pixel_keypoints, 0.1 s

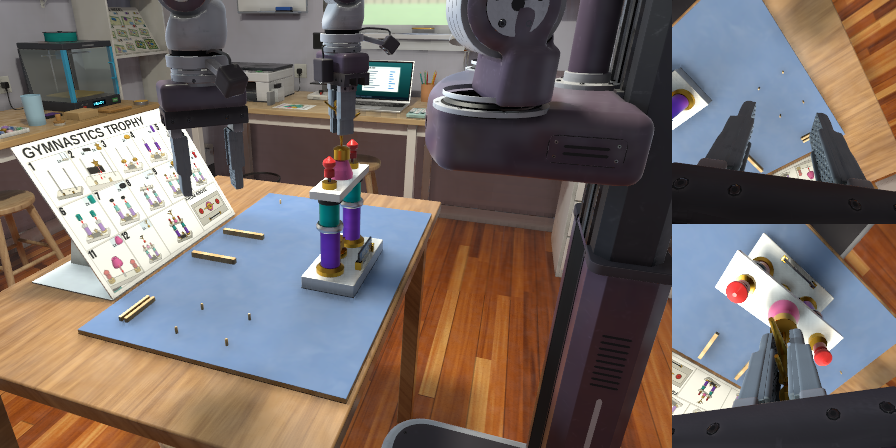R 10 -170 845, 0 91 40, 51 35 -79, 13. L -157 -55 611, 0 92 40, -90 17 -39, 53. Base. Camera 471, 0 -92 -40

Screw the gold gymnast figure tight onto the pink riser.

R505246501502352495508355507 L365288501346440500404428500 B500500500
